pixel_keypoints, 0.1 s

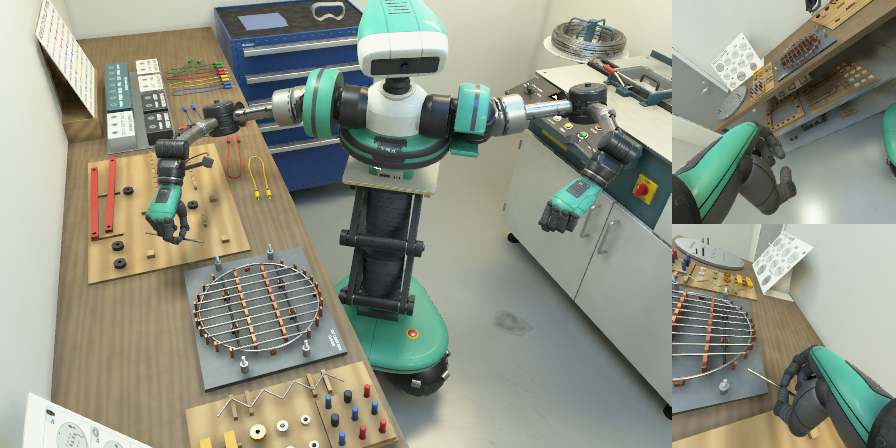R -376 42 1337, 17 84 51, -30 54 -79, 0, tips 18 37 106, 20 52 108, 6 44 64, -11 43 57, -22 41 52. L 505 13 1276, -2 78 62, 86 -30 41, 5, tips 18 -32 106, 18 -61 108, 6 -44 74, -10 -41 66, -22 -39 59. Base. Camera 965, 1 -78 -63

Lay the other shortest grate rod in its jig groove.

R346463496364523498362531497t501504498i501495497m500500500r500500500l500500500 L730443500720504501711510499t500501500i500501500m500500500r500500500l500500499 B500500500
